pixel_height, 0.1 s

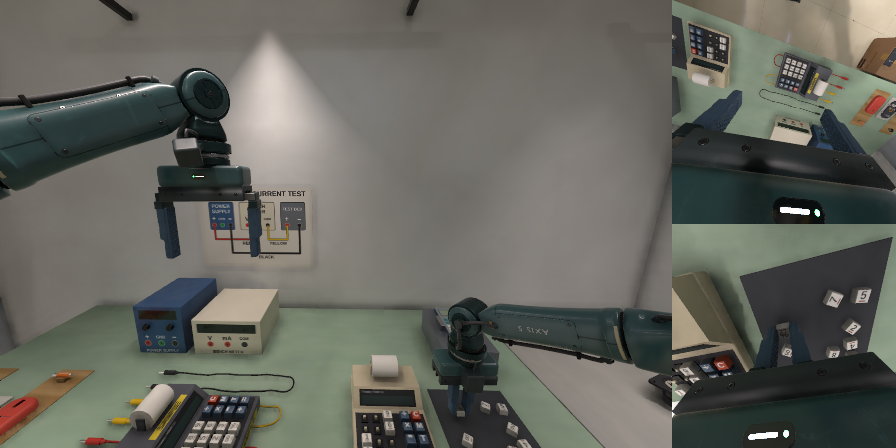R 261 478 431, 0 100 0, 100 0 -1, 17. L -183 108 353, 0 100 0, -100 0 -5, 110. Base. Camera 515, 0 20 98, 100 0 0

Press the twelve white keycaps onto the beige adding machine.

R455403049500478500492 L213247407 B500500500
